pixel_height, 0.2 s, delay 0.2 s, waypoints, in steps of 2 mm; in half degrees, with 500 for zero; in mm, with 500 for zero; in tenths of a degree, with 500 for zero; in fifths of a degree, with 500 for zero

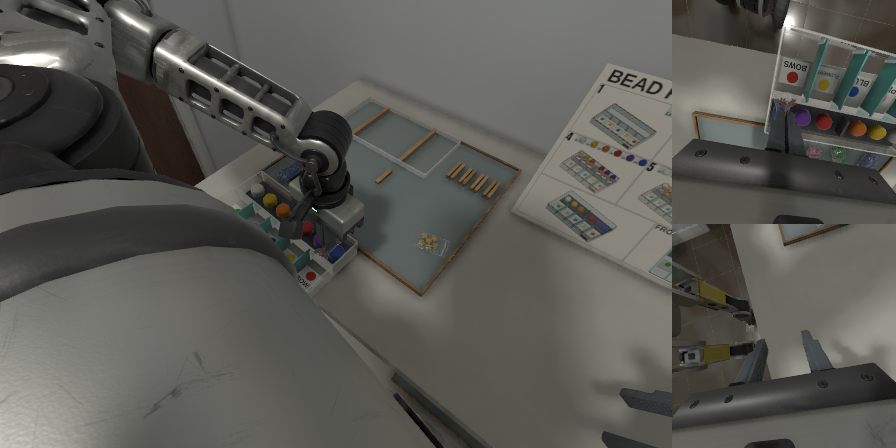R 309 397 39, -35 86 36, 71 0 71, 48. L -14 460 314, 1 100 0, -73 0 69, 2. Base. Head 50 53. Camera 1340, 0 80 61, 100 0 0

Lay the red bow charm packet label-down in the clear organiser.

R629421472500500500500 L302262436500500501502
